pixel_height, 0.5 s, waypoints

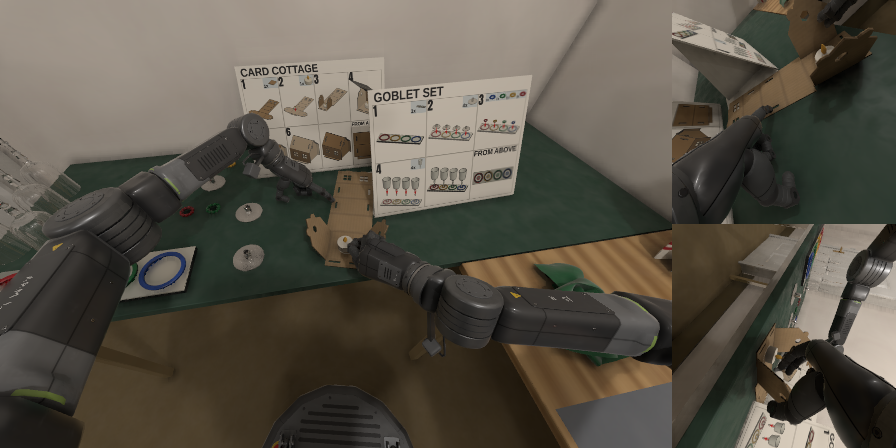R 81 417 285, 8 47 88, -100 0 9, 47, tips 15 13 125, 24 76 126, 6 75 125, -10 40 66, -21 39 60. L -113 468 473, -11 99 -1, -99 -11 -7, 61, tips 16 -18 107, 27 -143 97, 6 -43 74, -10 -40 66, -22 -39 60. Base. Head 3 40. Camera 473, -1 77 64, 100 1 0

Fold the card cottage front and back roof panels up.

R374246056500500500483t500509500i500490500m500490500r500500500l501500499 L299203008500494505500t500500500i500500500m500500500r500500500l500500500 B500500500
